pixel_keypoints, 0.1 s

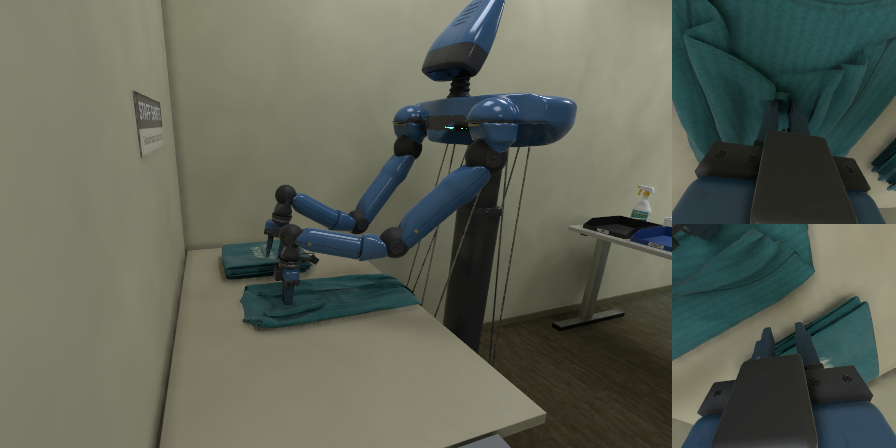R -227 112 1266, -22 95 19, -97 -22 -5, 32. L -160 247 1140, -11 94 33, -33 -34 88, 18. Base. Camera 571, 3 -96 -27

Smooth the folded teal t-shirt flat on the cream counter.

R444497500 L453562498450608495452614502 B500500500
